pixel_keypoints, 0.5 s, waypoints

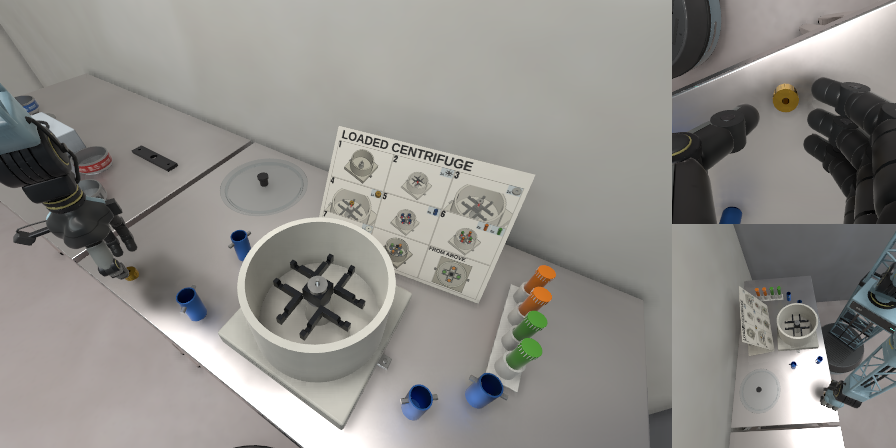R -491 80 696, -1 67 74, -54 -63 56, 44, tips 0 -35 176, 30 32 178, 0 33 178, -30 32 178. Camera 640, 1 -68 -74

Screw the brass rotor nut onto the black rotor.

R265519558295581554291555547t500500500i500500500m500500500r500501501
